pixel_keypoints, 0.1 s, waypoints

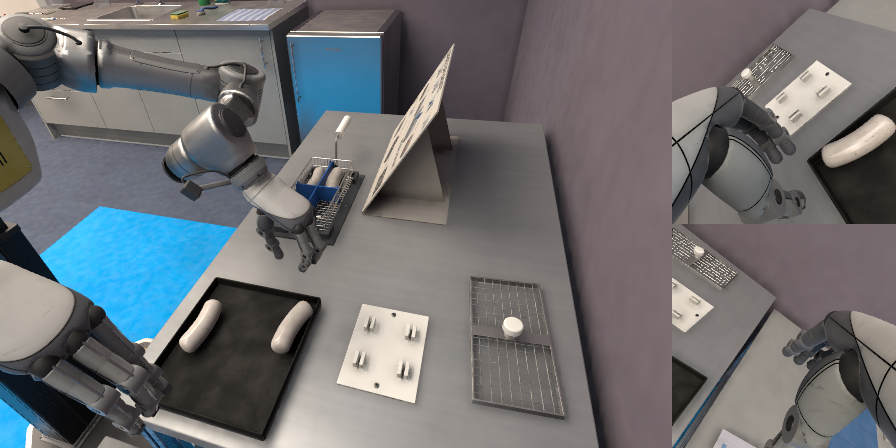R -219 140 368, 7 77 63, 95 13 -26, 104, tips 9 -10 133, 25 112 135, 7 113 135, -11 113 131. L -77 57 690, 5 76 64, -91 -23 35, 36, tips 14 -24 134, 26 -77 135, 7 -77 135, -11 -43 71. Base. Camera 583, -7 -77 -63

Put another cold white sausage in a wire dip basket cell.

R189595500211703500318751500 L441496447436574452466587453t500501500i500501501m500500500r500500499 B500500500
